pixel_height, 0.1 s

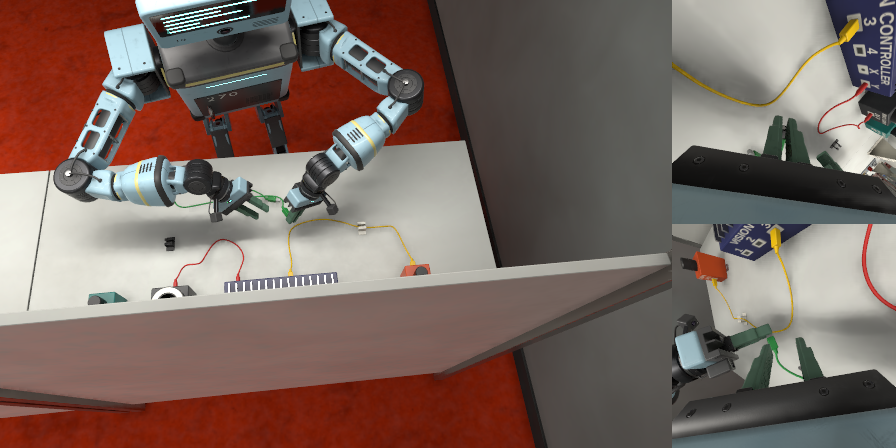R -187 1228 567, 68 73 -12, -73 64 -24, 33. L -97 1268 564, -43 85 -30, -69 -52 -50, 7. Base. Camera 1341, 2 92 40, 100 -3 0

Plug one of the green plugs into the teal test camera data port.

R270209104501501491500 L294222071491523515493 B500500500
